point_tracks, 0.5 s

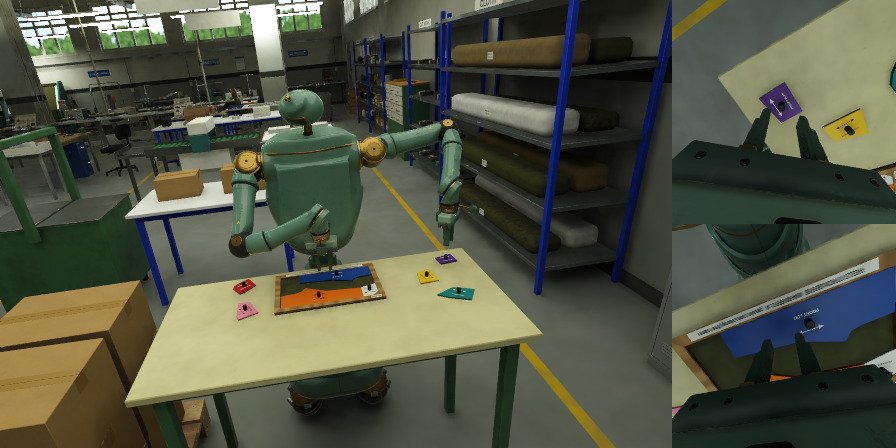R -42 160 1458, 10 88 46, 100 -8 -5, 31. L 429 62 1488, 10 92 39, -54 38 -75, 37. Base. Camera 768, -9 -92 -39
0: (320.0, 238.0, 1.403)
1: (316.9, 266.3, 1.460)
2: (330.5, 265.2, 1.457)
10: (448.1, 210.1, 1.441)
11: (445.1, 242.4, 1.467)
12: (449.9, 236.3, 1.510)
base: (0.000, 0.000, 0.000)

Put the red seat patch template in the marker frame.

0: (289.3, 243.5, 1.388)
1: (288.2, 271.2, 1.449)
2: (300.7, 272.5, 1.432)
10: (448.0, 210.0, 1.441)
11: (445.0, 242.4, 1.467)
12: (449.8, 236.3, 1.510)
